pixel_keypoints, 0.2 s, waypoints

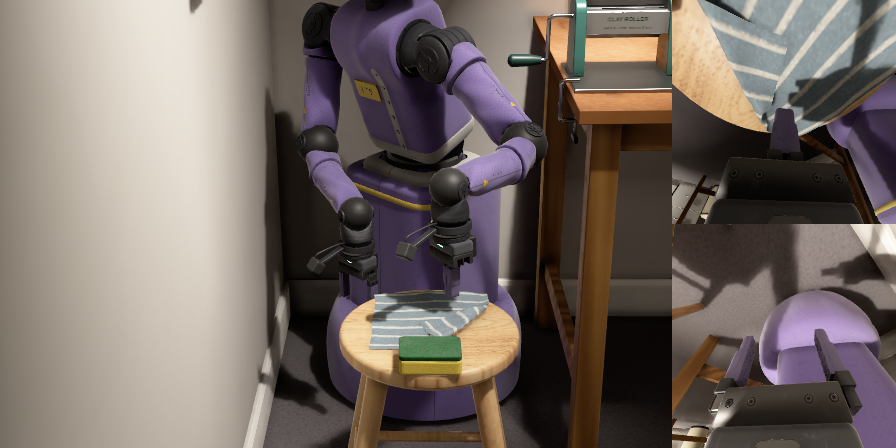R 44 143 2132, 3 92 40, -66 -28 70, 68. L 193 108 1793, 6 93 35, -50 -28 82, 0. Camera 1302, -3 -92 -39

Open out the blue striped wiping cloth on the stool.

R520524500537617500507596500 L612494500610591501618599499
